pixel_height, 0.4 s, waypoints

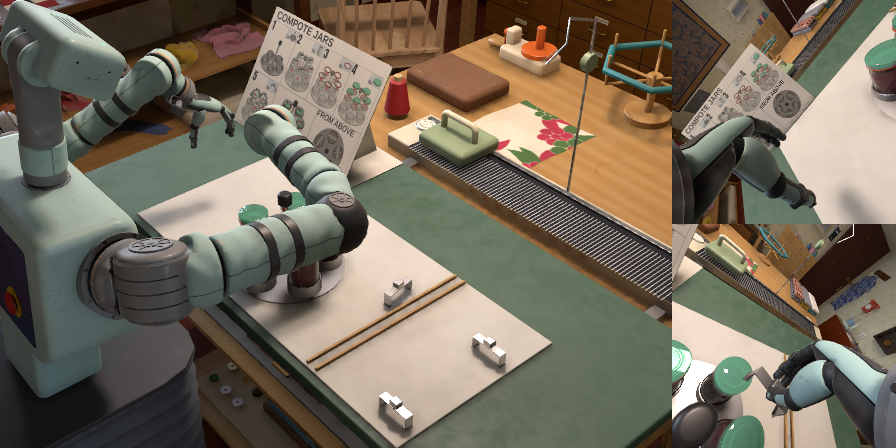R -32 1009 1420, -1 100 -1, 98 1 19, 11, tips 14 27 105, 18 51 105, 4 50 106. L -272 1020 1679, 0 100 0, -82 0 -57, 72, tips 13 3 104, 18 -82 105, 4 -81 105. Base. Camera 1195, -1 60 80, 100 1 0

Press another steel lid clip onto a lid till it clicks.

R323195174502504499489t500511497i499494498m500495498 L211136175500500500501t500500500i500500500m500500500 B500500500
